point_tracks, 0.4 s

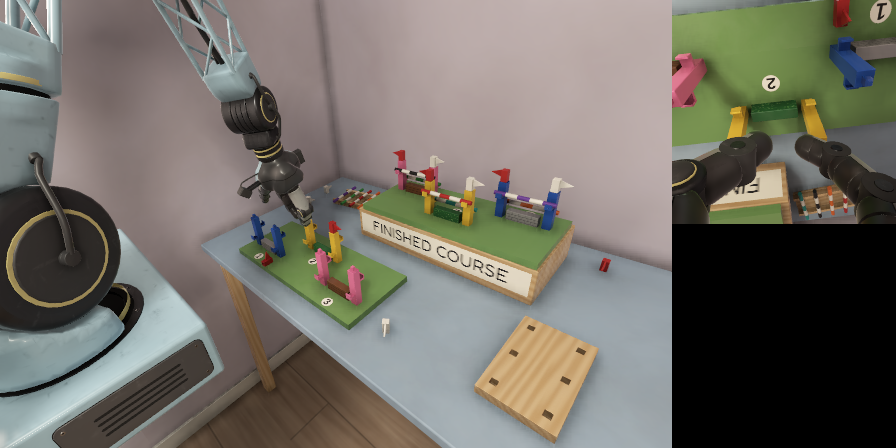R -90 -23 836, 27 71 66, -59 -42 69, 18, tips 0 -22 176, 30 125 157, 0 19 178, -30 125 157. Base. Camera 544, -12 -86 -50
0: (280.0, 174.6, 0.757)
1: (302.3, 216.7, 0.823)
2: (294.4, 210.5, 0.849)
3: (0.000, -0.022, 0.176)
4: (0.030, 0.125, 0.157)
5: (0.000, 0.019, 0.178)
6: (-0.030, 0.125, 0.157)
base: (0.000, 0.000, 0.000)

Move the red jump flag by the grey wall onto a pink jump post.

0: (272.6, 176.4, 0.764)
1: (297.4, 218.5, 0.823)
2: (292.6, 211.2, 0.853)
5: (0.000, 0.020, 0.178)
